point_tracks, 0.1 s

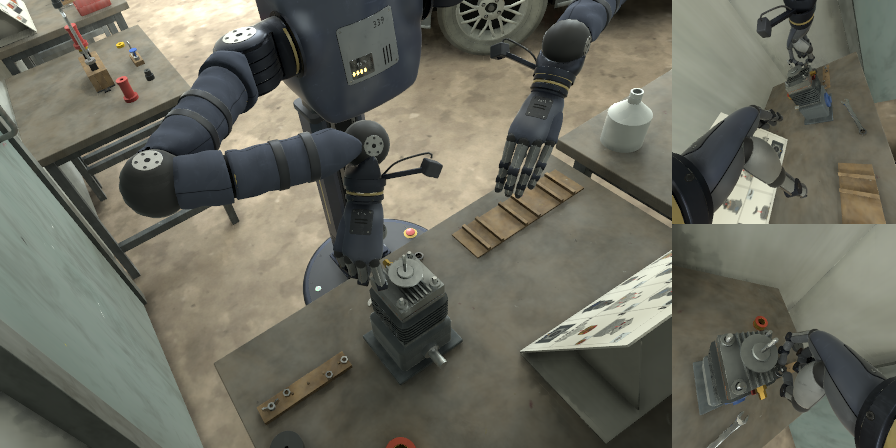R 67 86 839, 16 66 73, -23 75 -62, 0, tips 10 37 106, 26 57 108, 7 45 71, -10 41 63, -22 41 57. L 316 -97 894, 2 75 66, 52 -57 64, 96, tips 15 14 122, 21 -109 123, 4 -109 124, -13 -109 121, -28 -107 100. Base. Camera 894, -16 -66 -74
0: (366.9, 227.9, 0.751)
1: (376.3, 269.8, 0.846)
2: (374.2, 279.5, 0.833)
3: (0.010, 0.037, 0.106)
4: (0.026, 0.057, 0.108)
5: (0.007, 0.045, 0.071)
6: (-0.010, 0.041, 0.063)
7: (-0.022, 0.041, 0.057)
10: (528.1, 107.7, 0.816)
11: (521.5, 153.1, 0.932)
12: (502.5, 185.7, 0.857)
13: (0.015, 0.014, 0.122)
14: (0.021, -0.109, 0.123)
15: (0.004, -0.109, 0.124)
16: (-0.013, -0.109, 0.121)
17: (-0.028, -0.107, 0.100)
base: (0.000, 0.000, 0.000)

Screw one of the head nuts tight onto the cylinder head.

0: (367.0, 228.3, 0.752)
1: (376.3, 270.1, 0.846)
2: (374.1, 279.8, 0.834)
3: (0.016, 0.040, 0.104)
4: (0.022, 0.054, 0.106)
7: (-0.021, 0.041, 0.057)
10: (528.1, 107.9, 0.816)
11: (521.5, 153.2, 0.931)
12: (502.5, 185.8, 0.857)
13: (0.015, 0.015, 0.122)
14: (0.021, -0.108, 0.123)
16: (-0.013, -0.110, 0.121)
17: (-0.028, -0.107, 0.099)
